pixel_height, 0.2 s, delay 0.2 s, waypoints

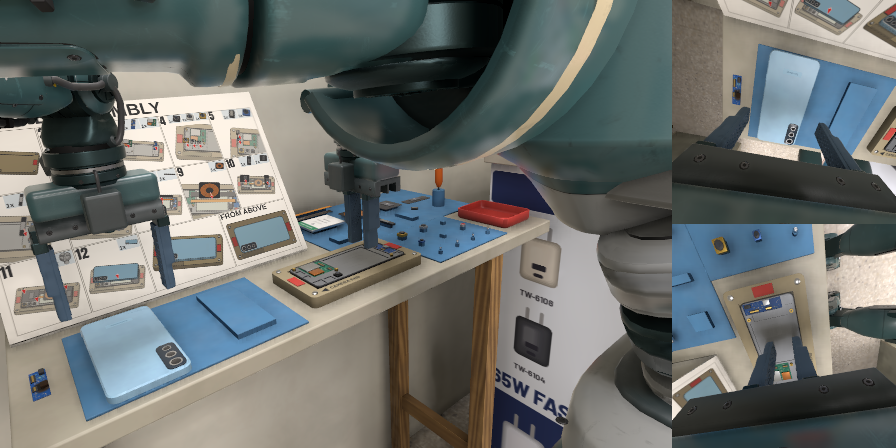R 26 218 597, -1 100 0, 61 0 -79, 24. L -244 197 414, 0 100 0, 80 0 61, 92. Base. Camera 271, -2 31 95, 100 6 0

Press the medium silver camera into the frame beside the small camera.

R383225051500501500500 L117290074 B499500500
